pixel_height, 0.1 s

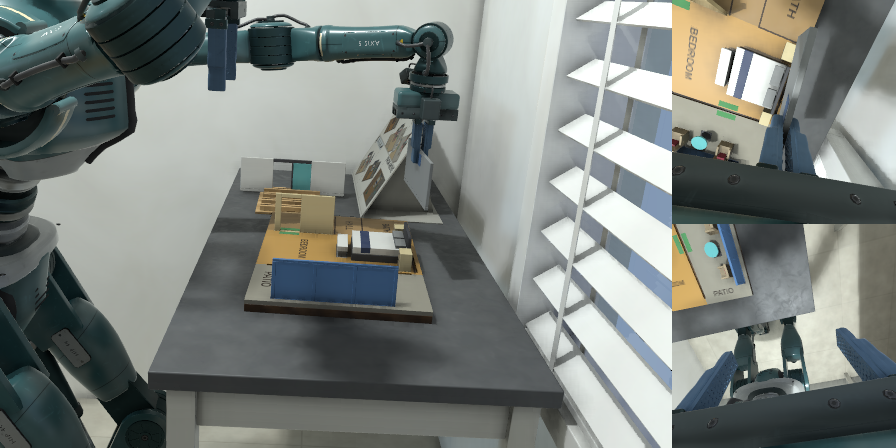R -139 108 931, 0 100 0, 3 0 -100, 110. L 173 270 1284, 0 100 5, 99 0 12, 5. Base. Camera 487, 2 31 95, 100 -7 0

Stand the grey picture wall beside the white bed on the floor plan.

R222075379 L418182167500508500495 B500500500
